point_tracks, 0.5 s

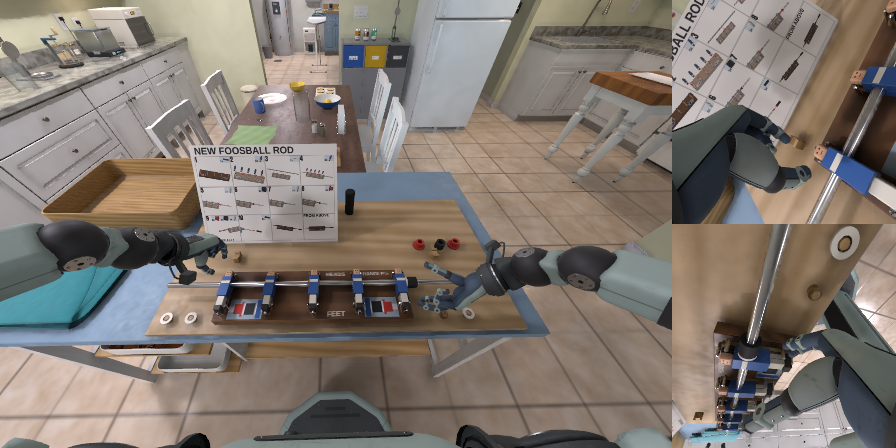R 211 141 526, -90 -14 42, 0 95 33, 81, tips 13 -10 103, 20 89 104, 5 89 106, -9 33 55. L -294 96 557, 0 69 73, -32 69 -65, 22, tips 13 -15 104, 13 -63 105, 5 -36 62, -9 -34 55. Base. Camera 1413, 0 -68 -73
0: (484.9, 297.5, 0.476)
1: (427.6, 264.2, 0.510)
2: (422.2, 301.0, 0.543)
3: (0.013, -0.010, 0.103)
4: (0.020, 0.089, 0.104)
5: (0.005, 0.089, 0.106)
6: (-0.009, 0.033, 0.055)
10: (194.9, 229.7, 0.470)
11: (211.0, 268.6, 0.544)
12: (222.2, 255.2, 0.571)
13: (0.013, -0.015, 0.104)
14: (0.013, -0.063, 0.105)
15: (0.005, -0.036, 0.062)
16: (-0.009, -0.034, 0.055)
base: (0.000, 0.000, 0.000)

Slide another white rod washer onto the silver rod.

0: (498.4, 288.7, 0.465)
1: (432.9, 274.4, 0.514)
2: (438.9, 300.1, 0.539)
3: (0.013, 0.008, 0.105)
4: (0.020, 0.072, 0.106)
5: (0.005, 0.075, 0.105)
10: (195.0, 229.7, 0.470)
11: (211.1, 268.5, 0.544)
12: (222.3, 255.2, 0.571)
14: (0.012, -0.062, 0.105)
15: (0.005, -0.037, 0.062)
